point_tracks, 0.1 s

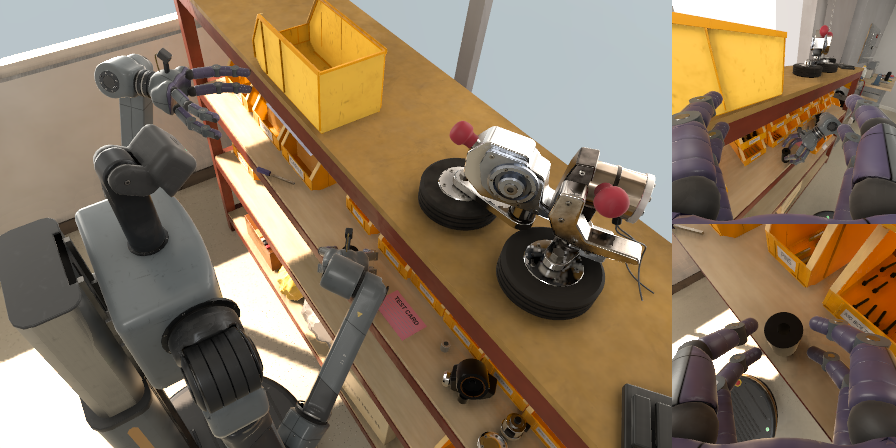R 35 93 1361, 9 -7 99, 99 9 -9, 64, tips 22 -41 176, 22 42 176, -22 42 176, -22 -42 176. L -232 -266 1125, 97 24 -11, -25 71 -66, 151, tips 22 88 176, 22 -88 176, -22 -88 176, -22 88 176. Camera 1143, 0 -66 -76
0: (344.9, 264.8, 1.242)
1: (332.5, 256.7, 1.365)
2: (364.1, 259.6, 1.358)
3: (0.022, -0.041, 0.176)
4: (0.022, 0.042, 0.176)
5: (-0.022, 0.042, 0.176)
6: (-0.022, -0.042, 0.176)
10: (177.4, 89.7, 1.139)
11: (212.6, 124.1, 1.069)
12: (243.0, 80.3, 1.181)
13: (0.022, 0.088, 0.176)
14: (0.022, -0.088, 0.176)
15: (-0.022, -0.088, 0.176)
16: (-0.022, 0.088, 0.176)

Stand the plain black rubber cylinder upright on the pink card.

0: (345.5, 264.4, 1.253)
1: (333.1, 256.2, 1.376)
2: (364.3, 259.1, 1.369)
10: (177.3, 89.8, 1.138)
11: (212.4, 124.2, 1.068)
12: (242.9, 80.4, 1.181)
